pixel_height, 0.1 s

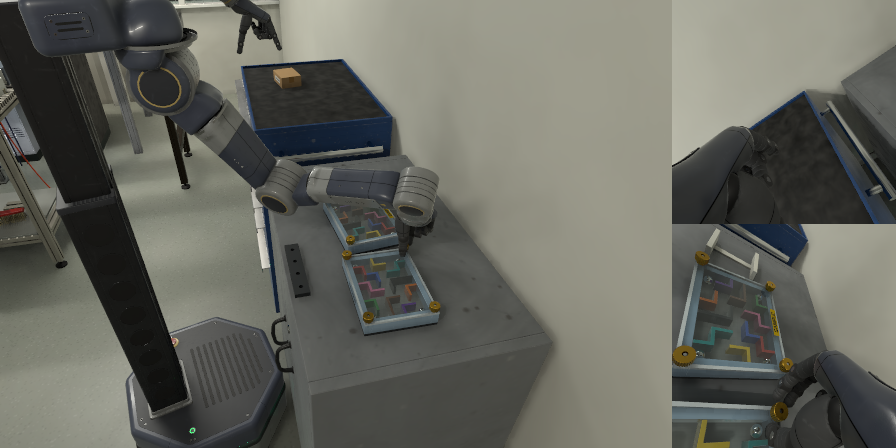R 147 593 717, 0 100 0, 26 0 97, 24, tips 16 27 125, 24 66 126, 6 67 125, -9 40 66, -21 39 59. L -221 341 1309, 0 100 0, -94 0 -33, 71, tips 15 12 123, 15 -104 124, 6 -44 74, -10 -41 66, -21 -39 60. Base. Camera 643, 0 60 80, 100 0 0

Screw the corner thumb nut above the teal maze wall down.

R404244050500500500491t499505500i500494500m500495500r500500500l500500500 L259047302500500500499t500500501i500498500m500500500r500500500l500500500 B500500500
